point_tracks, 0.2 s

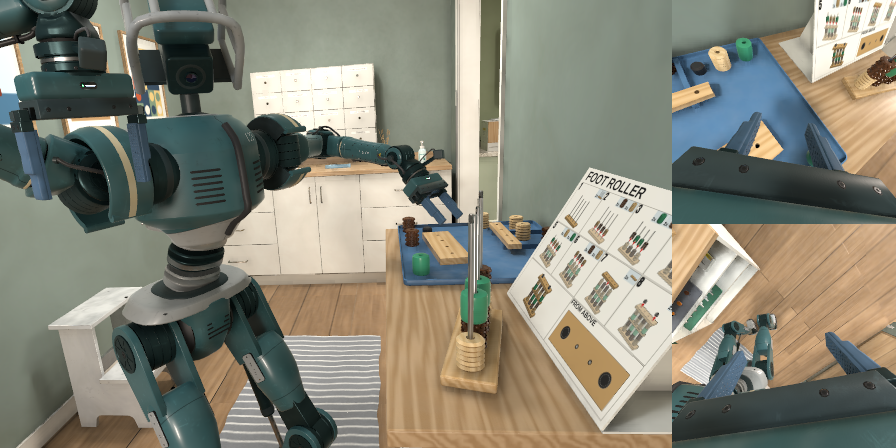R -287 -53 539, 7 97 25, -58 24 -78, 110. L 282 -20 1121, 53 76 -37, -74 21 -64, 62. Base. Camera 408, -7 -97 -25
0: (74.6, 74.0, 0.509)
1: (144.9, 170.9, 0.590)
2: (36.2, 188.8, 0.488)
10: (418.9, 180.1, 1.165)
11: (438.2, 218.4, 1.095)
12: (457.3, 211.8, 1.147)
base: (0.000, 0.000, 0.000)

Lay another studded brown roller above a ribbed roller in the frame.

0: (74.6, 74.1, 0.509)
1: (144.9, 171.0, 0.590)
2: (36.2, 188.8, 0.488)
10: (410.4, 177.0, 1.214)
11: (428.1, 213.7, 1.144)
12: (446.9, 207.6, 1.195)
